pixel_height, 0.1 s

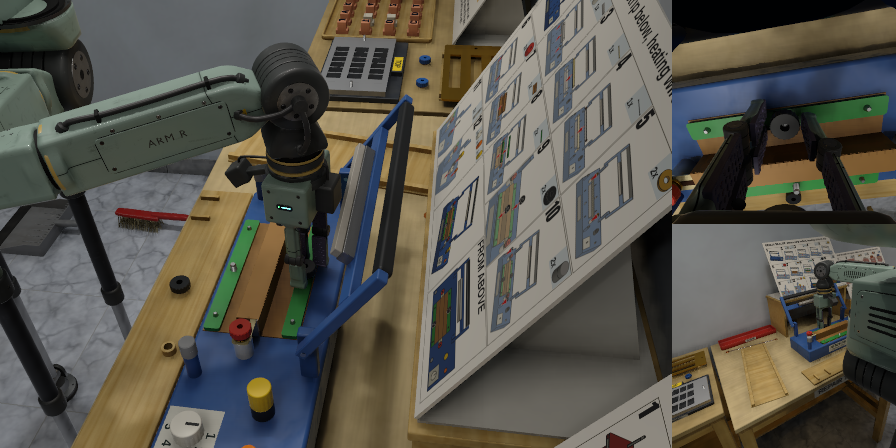R -60 573 611, 0 100 0, -31 0 -95, 33. Base. Camera 660, -2 64 77, 100 4 0

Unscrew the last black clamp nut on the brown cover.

R304263087500544500500 B500500500
